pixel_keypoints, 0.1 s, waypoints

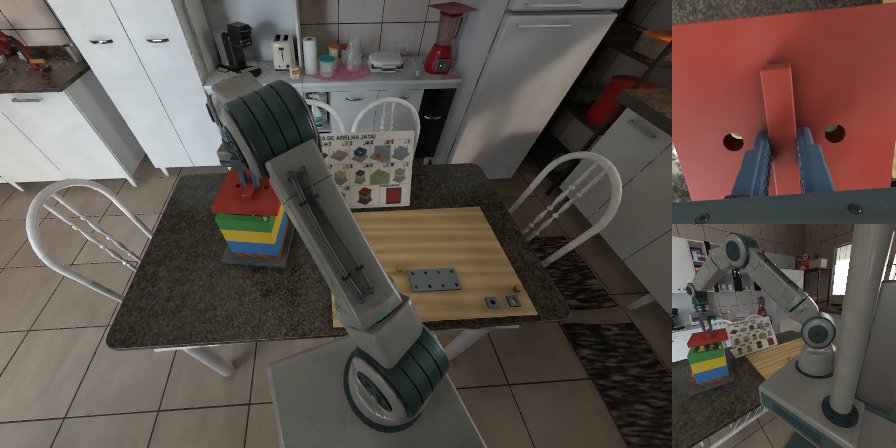R -247 -120 787, 1 64 77, 100 6 -6, 20. Base. Camera 838, 0 -64 -77

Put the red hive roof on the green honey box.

R395390523404440520411441522 B500500500
